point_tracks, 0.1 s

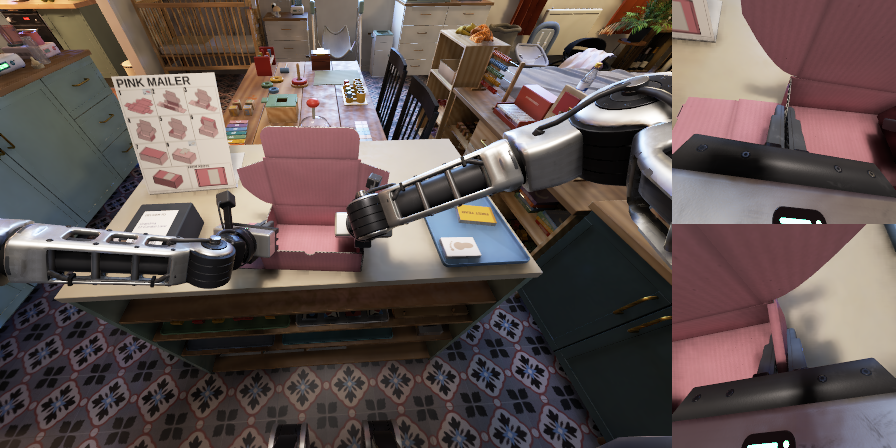R 55 15 586, 1 12 99, 100 1 -1, 10. L -160 4 565, 14 -26 96, 99 12 -11, 2. Base. Camera 478, 0 -66 -75
0: (362.7, 223.2, 0.467)
1: (351.5, 229.2, 0.587)
2: (363.9, 229.4, 0.586)
10: (240.0, 242.2, 0.450)
11: (270.9, 225.4, 0.564)
12: (261.7, 224.2, 0.566)
base: (0.000, 0.000, 0.000)

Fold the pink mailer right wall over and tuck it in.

0: (362.7, 223.9, 0.472)
1: (353.1, 230.2, 0.591)
2: (361.3, 230.3, 0.591)
10: (239.8, 242.3, 0.451)
11: (274.7, 226.9, 0.564)
12: (258.3, 224.8, 0.569)
